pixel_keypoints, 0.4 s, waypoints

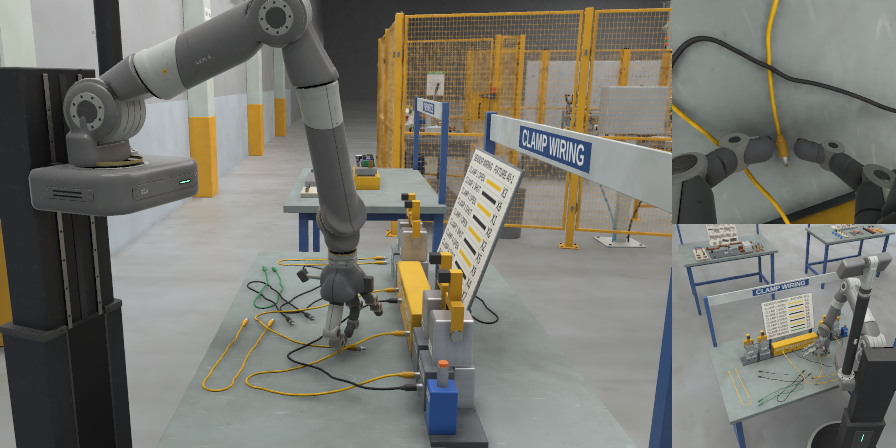R 20 246 1325, 3 95 32, 40 -30 86, 18, tips 0 -22 158, 30 124 157, 0 20 160, -30 125 157. Base. Camera 1409, 0 -97 -22

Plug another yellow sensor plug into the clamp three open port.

R506605503504689501512674505t500500500i500500500m500500500r500500500 B500500500
